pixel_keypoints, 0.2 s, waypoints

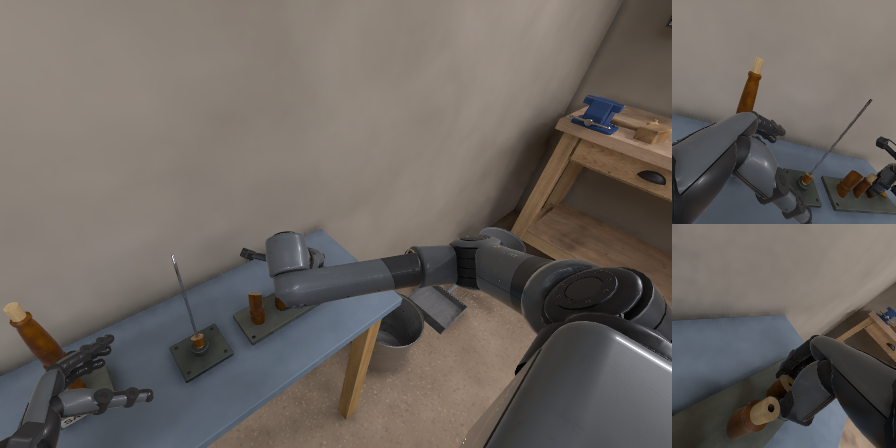R -82 140 808, -9 77 63, 36 -56 74, 27, tips 17 21 123, 25 65 125, 6 65 125, -13 40 67. L -322 220 506, 48 0 88, 79 44 -44, 96, tips 17 13 122, 29 -106 123, 6 -107 125, -18 -107 121. Base. Camera 676, 9 -77 -63

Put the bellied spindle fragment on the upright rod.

R466530498462592506468578492t500504499i500498499m500499499r500501500 L182773500 B500500500
